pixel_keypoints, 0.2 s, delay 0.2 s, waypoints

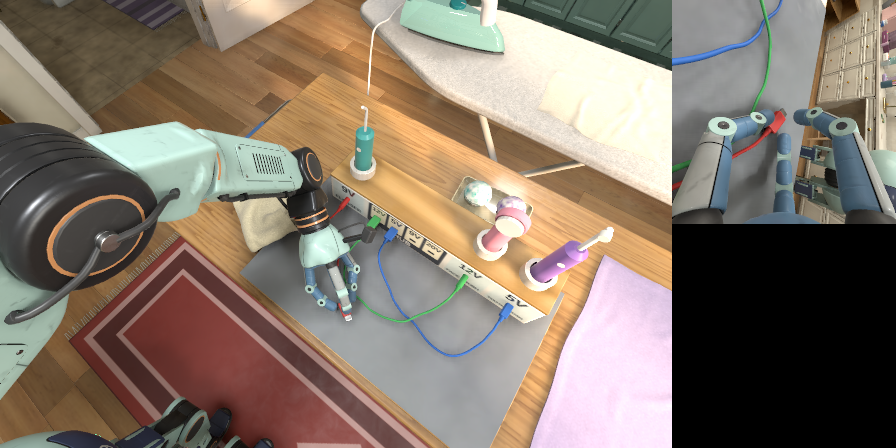R 12 145 620, 32 92 22, -69 39 -61, 27, tips 0 -21 147, 19 11 147, -18 11 146. Base. Camera 661, -3 -45 -89

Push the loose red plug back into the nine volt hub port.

R484529507515604509496626504t500501500i500500500m500499500 B500500500
